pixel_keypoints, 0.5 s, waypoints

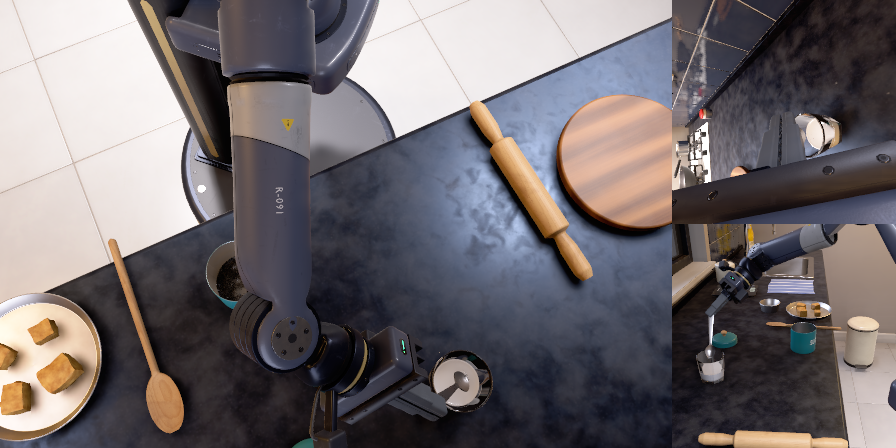R 107 203 687, 74 47 48, -67 57 48, 1. Camera 899, 0 -30 -95

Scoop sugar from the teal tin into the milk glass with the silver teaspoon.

R522707498603762502592772498
